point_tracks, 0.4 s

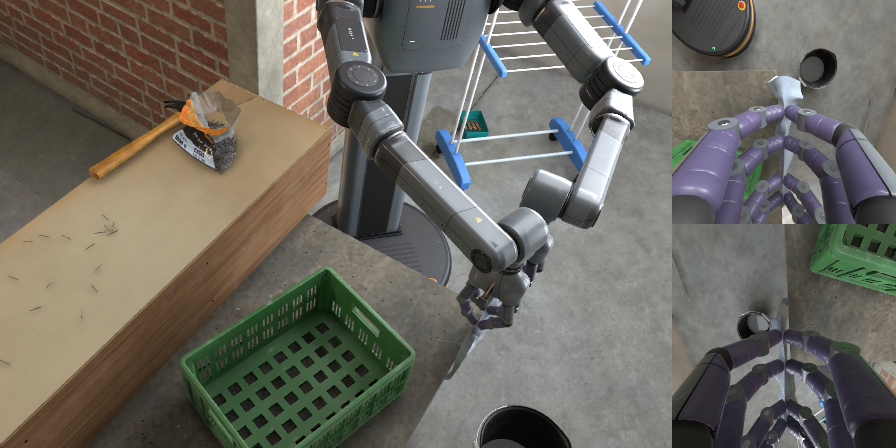R 309 189 1341, -7 64 76, -82 -47 32, 0, tips 22 -11 174, 22 9 174, -22 10 174, -22 -9 174. L 377 114 1408, -7 65 76, 82 47 -33, 0, tips 22 9 175, 22 -9 174, -22 -7 174, -22 7 174. Camera 1354, 7 -65 -76
0: (497.1, 280.0, 1.250)
1: (486.3, 315.4, 1.338)
2: (477.7, 310.5, 1.345)
3: (0.022, -0.011, 0.174)
4: (0.022, 0.009, 0.174)
5: (-0.022, 0.010, 0.174)
6: (-0.022, -0.009, 0.174)
10: (521.7, 240.9, 1.317)
11: (510.0, 277.2, 1.405)
12: (501.8, 272.7, 1.412)
13: (0.022, 0.009, 0.175)
14: (0.022, -0.009, 0.174)
15: (-0.022, -0.007, 0.174)
16: (-0.022, 0.007, 0.174)

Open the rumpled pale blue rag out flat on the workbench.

0: (499.7, 282.2, 1.247)
1: (488.5, 317.7, 1.335)
2: (480.2, 312.4, 1.342)
3: (0.022, -0.003, 0.170)
4: (0.022, -0.004, 0.168)
5: (-0.022, -0.004, 0.168)
6: (-0.022, 0.005, 0.168)
10: (528.0, 245.2, 1.312)
11: (515.8, 281.5, 1.400)
12: (507.8, 276.6, 1.407)
13: (0.022, 0.000, 0.170)
14: (0.022, 0.005, 0.168)
15: (-0.022, 0.005, 0.168)
16: (-0.022, -0.005, 0.168)
